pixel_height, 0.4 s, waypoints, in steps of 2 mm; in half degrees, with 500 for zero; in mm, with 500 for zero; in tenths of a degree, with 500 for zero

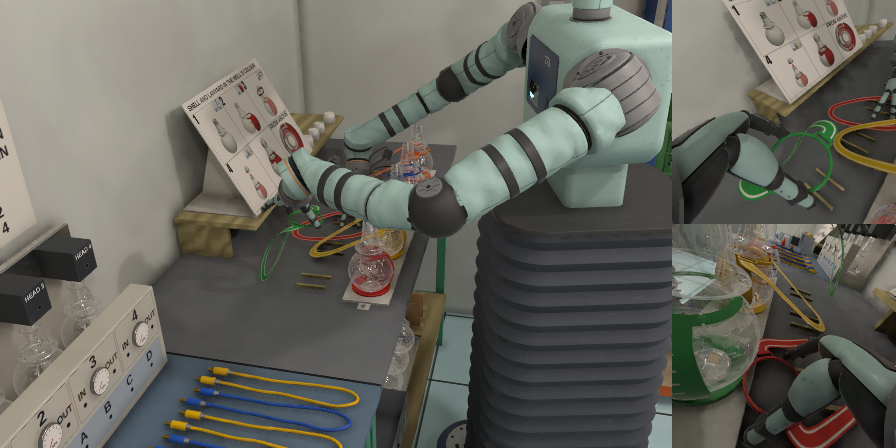R 45 782 1514, 35 91 -20, -58 4 -81, 81, tips 13 -11 103, 18 88 105, 4 132 82. L -97 612 1189, 31 89 35, 80 -5 -60, 81, tips 10 -1 106, 23 -79 107, 4 -129 85. Base. Camera 1596, -2 47 88, 100 5 0

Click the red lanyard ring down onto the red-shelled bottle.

R366217406500500500500t496512503i502494502m500500500 L301218492500500500496t501492501i499505501 B500500500
